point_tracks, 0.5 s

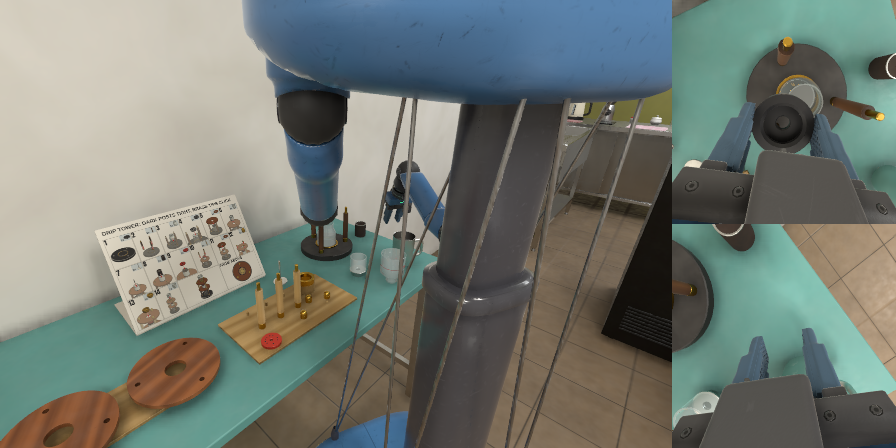R 214 -21 1315, -13 70 70, 95 -12 29, 37. L -66 -78 1293, -9 72 68, 98 -7 20, 57. Base. Camera 662, 1 -91 -41
0: (399.1, 193.7, 1.230)
1: (384.1, 218.4, 1.306)
2: (397.5, 216.7, 1.323)
10: (319.3, 176.3, 1.210)
11: (327.6, 201.7, 1.300)
12: (307.3, 203.0, 1.285)
base: (0.000, 0.000, 0.000)

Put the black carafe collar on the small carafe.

10: (326.3, 190.1, 1.253)
11: (334.5, 214.1, 1.339)
12: (317.1, 214.3, 1.334)
